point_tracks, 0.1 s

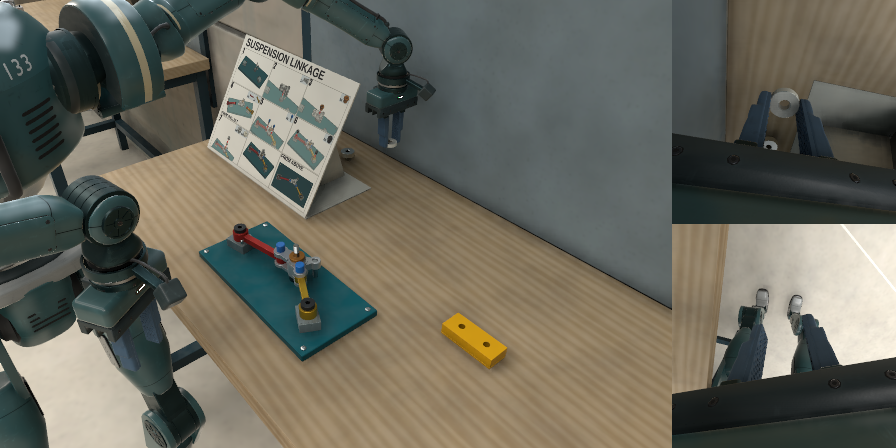R -244 155 699, 0 81 59, -33 56 -76, 38. L 120 -191 1240, 1 81 59, -78 37 -50, 28. Base. Camera 687, -1 -81 -59
0: (118.9, 273.8, 0.628)
1: (154.3, 329.5, 0.721)
2: (126.9, 362.8, 0.676)
10: (391.7, 86.7, 1.169)
11: (380.9, 141.0, 1.228)
12: (396.5, 134.7, 1.252)
base: (0.000, 0.000, 0.000)

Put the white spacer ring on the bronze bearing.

0: (119.1, 273.8, 0.628)
1: (154.3, 329.5, 0.721)
2: (127.0, 362.8, 0.676)
10: (403.8, 82.5, 1.132)
11: (396.7, 136.8, 1.198)
12: (403.5, 134.2, 1.208)
